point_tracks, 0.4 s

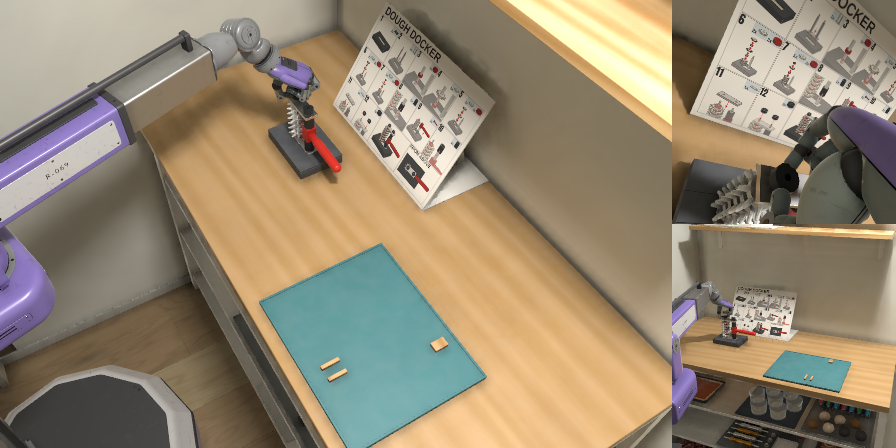R -90 -292 1553, 0 61 79, 99 -9 7, 4, tips 17 30 103, 18 65 105, 7 32 72, -8 30 66, -17 31 59. Base. Camera 1172, 0 -63 -78
0: (293.9, 56.6, 1.459)
1: (291.5, 98.7, 1.553)
2: (301.6, 97.9, 1.554)
3: (0.017, 0.030, 0.103)
4: (0.018, 0.065, 0.105)
5: (0.007, 0.032, 0.072)
6: (-0.008, 0.030, 0.066)
7: (-0.017, 0.031, 0.059)
base: (0.000, 0.000, 0.000)

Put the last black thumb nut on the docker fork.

0: (293.0, 56.8, 1.460)
1: (291.8, 98.0, 1.556)
2: (300.2, 99.1, 1.553)
3: (0.017, 0.033, 0.102)
4: (0.019, 0.059, 0.102)
5: (0.007, 0.032, 0.073)
6: (-0.008, 0.030, 0.064)
7: (-0.016, 0.031, 0.060)
